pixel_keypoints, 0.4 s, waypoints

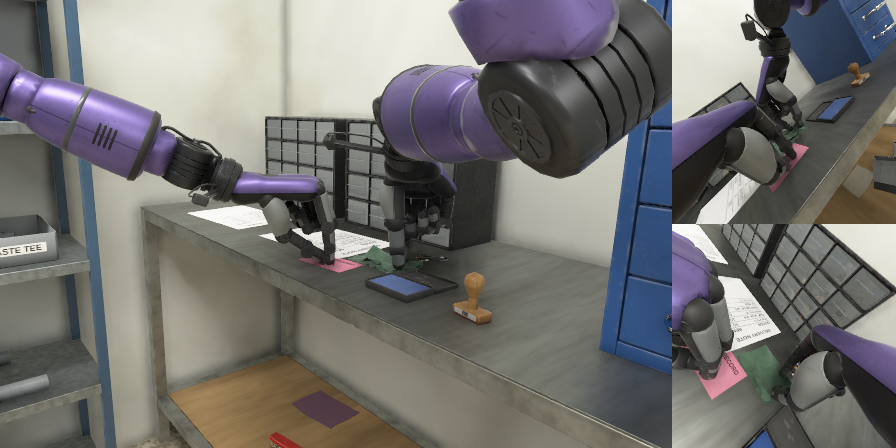R 140 66 1089, -2 97 23, 36 -21 91, 8, tips 27 60 217, 27 111 219, 11 76 128, -17 71 114, -37 68 103. L -24 65 1092, 44 84 30, -86 49 -10, 0, tips 23 -76 212, 40 -85 218, 4 -78 113, -17 -73 101, -39 -72 92. Camera 1207, 1 -98 -22

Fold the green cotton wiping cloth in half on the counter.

R567464500563551497567544503t500499500i500499499m500500500r500500500l500500500 L462464499483540498493531499t500517503i494481503m498503512r501503511l500502507
